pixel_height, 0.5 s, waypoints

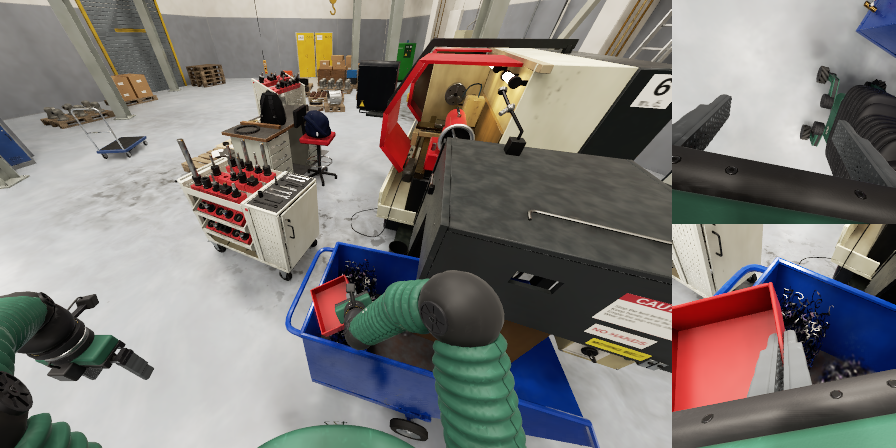R 56 699 451, 0 59 81, 91 -33 25, 4. L -498 596 174, 0 100 0, 100 0 0, 110. Base. Head 0 40. Camera 892, 0 65 76, 100 0 0

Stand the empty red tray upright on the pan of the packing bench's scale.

R346311223481524528496 L119371296500500500500 B500500500 E500500
